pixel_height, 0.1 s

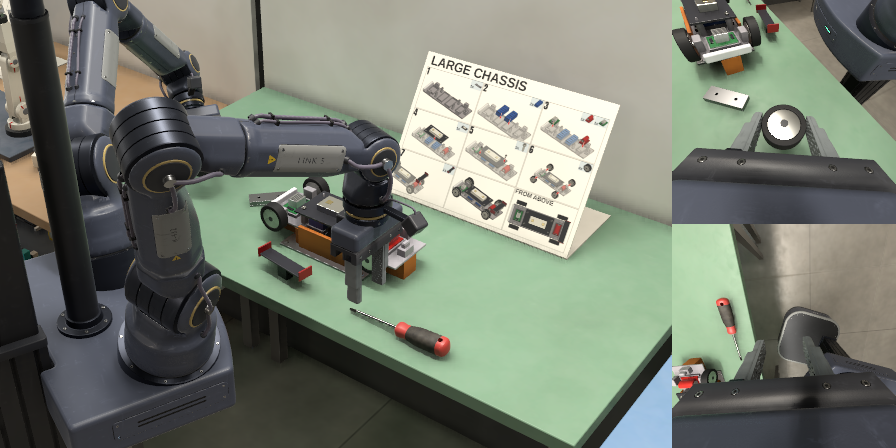R 35 884 1203, 0 100 0, -62 0 -78, 48. L -283 1028 1825, 27 60 -75, -94 0 -34, 55. Base. Camera 1101, -1 54 84, 100 1 0

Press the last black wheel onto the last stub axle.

R366284218500500500500 L208148110504497503490
